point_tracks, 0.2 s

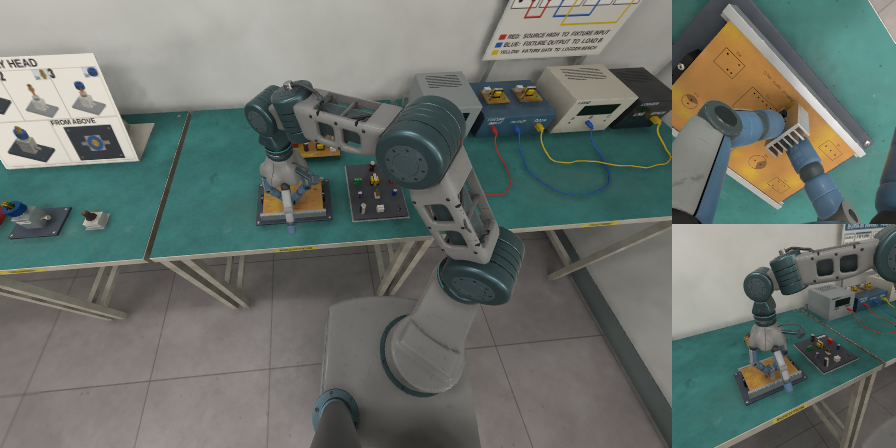R -125 -77 708, -1 51 86, -99 11 -7, 9, tips 0 -13 157, 111 0 148, 0 15 157, -112 0 148. Camera 643, 0 -51 -86
0: (282.0, 164.0, 0.605)
1: (294.8, 194.5, 0.709)
2: (284.0, 195.6, 0.707)
3: (0.000, -0.013, 0.157)
4: (0.111, 0.000, 0.148)
5: (0.000, 0.015, 0.157)
6: (-0.112, 0.000, 0.148)

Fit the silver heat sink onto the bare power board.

0: (282.0, 163.9, 0.605)
1: (293.1, 194.6, 0.708)
2: (285.7, 195.3, 0.707)
3: (0.000, -0.011, 0.156)
4: (0.110, 0.000, 0.149)
5: (0.000, 0.008, 0.154)
